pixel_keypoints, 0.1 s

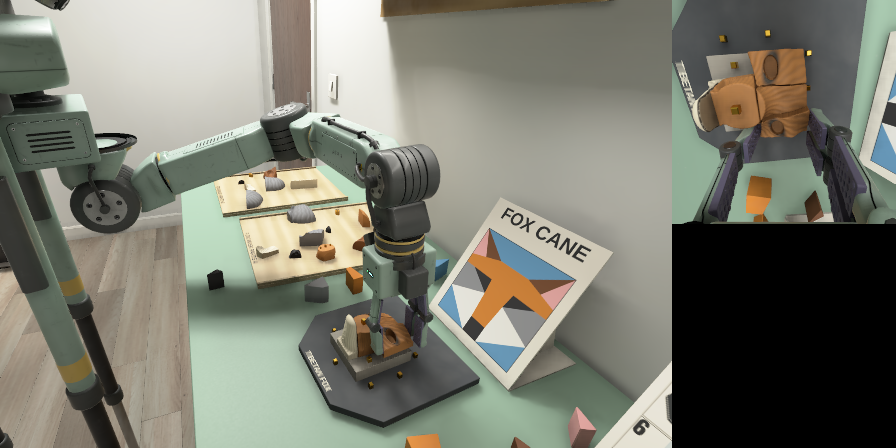R 89 164 550, 5 90 43, 93 -20 31, 51. Base. Camera 1311, 2 -89 -45

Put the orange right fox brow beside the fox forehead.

R565557500541671498578653497 B500500500
